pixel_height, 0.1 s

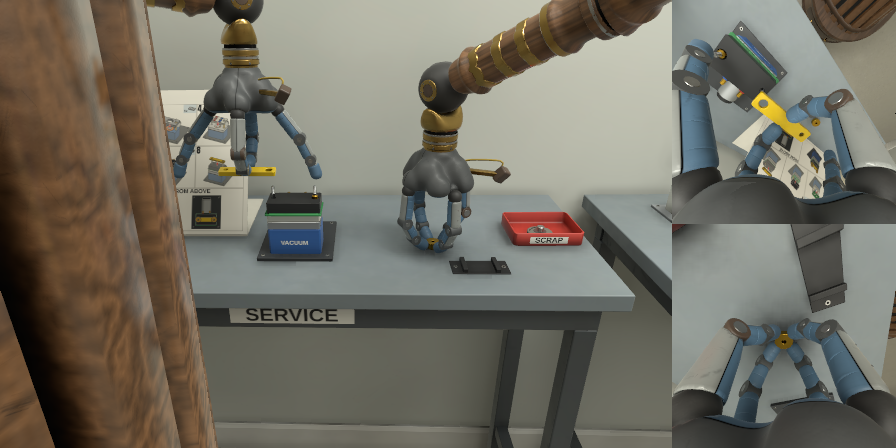R 173 446 864, 0 100 0, -93 0 -38, 21, tips 0 -20 178, 20 0 178, -1 20 177, -20 -1 178. L -164 305 867, -3 100 -9, -1 -9 -100, 16, tips 0 18 162, 121 0 175, 0 -18 162, -121 0 175. Base. Camera 465, -1 43 90, 100 2 0

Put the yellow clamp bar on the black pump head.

R432239020500500500485t500518490i474498484m499476486r526500484 L271170160499501500485t500497498i500500500m500504498r500500500 B500500500
